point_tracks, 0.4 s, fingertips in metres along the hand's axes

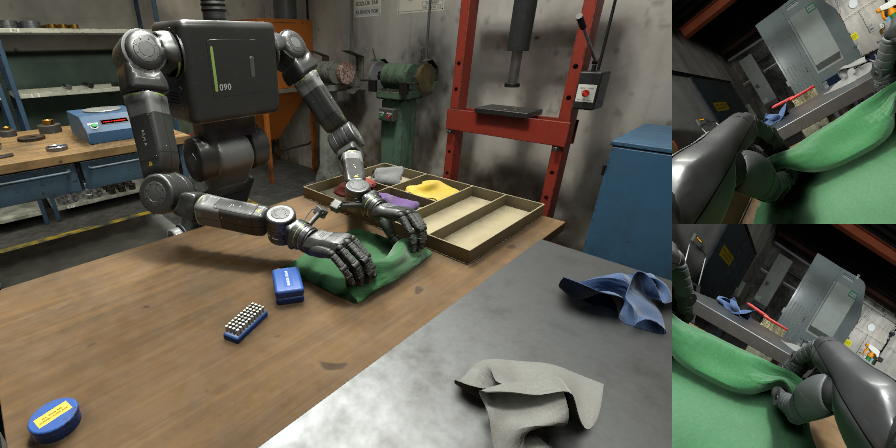R 59 108 814, 61 79 -2, 52 -41 -75, 6, tips 19 41 122, 21 64 127, 4 61 126, -13 56 122, -28 57 109. L 172 59 918, 37 90 -24, -51 41 76, 10, tips 16 -36 124, 21 -61 125, 4 -61 126, -13 -59 122, -27 -60 109. Base. Camera 1272, -2 -91 -42
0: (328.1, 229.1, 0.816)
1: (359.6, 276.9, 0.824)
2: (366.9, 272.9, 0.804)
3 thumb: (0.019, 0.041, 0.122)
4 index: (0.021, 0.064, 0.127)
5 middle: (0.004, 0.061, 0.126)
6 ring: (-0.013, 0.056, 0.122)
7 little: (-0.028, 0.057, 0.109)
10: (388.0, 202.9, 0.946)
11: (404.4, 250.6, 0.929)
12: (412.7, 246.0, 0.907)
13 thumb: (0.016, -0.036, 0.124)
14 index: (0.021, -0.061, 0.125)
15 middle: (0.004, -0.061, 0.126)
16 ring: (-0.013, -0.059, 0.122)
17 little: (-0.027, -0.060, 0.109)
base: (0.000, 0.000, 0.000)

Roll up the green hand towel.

0: (324.8, 224.7, 0.819)
1: (353.2, 274.0, 0.836)
2: (366.5, 266.7, 0.799)
3 thumb: (0.014, 0.024, 0.125)
4 index: (0.021, 0.067, 0.125)
5 middle: (0.004, 0.068, 0.125)
6 ring: (-0.013, 0.067, 0.121)
7 little: (-0.028, 0.068, 0.109)
10: (384.8, 199.5, 0.949)
11: (398.2, 248.5, 0.940)
12: (412.1, 240.8, 0.902)
13 thumb: (0.014, -0.024, 0.124)
14 index: (0.021, -0.068, 0.125)
15 middle: (0.004, -0.068, 0.125)
16 ring: (-0.012, -0.068, 0.122)
17 little: (-0.027, -0.070, 0.109)
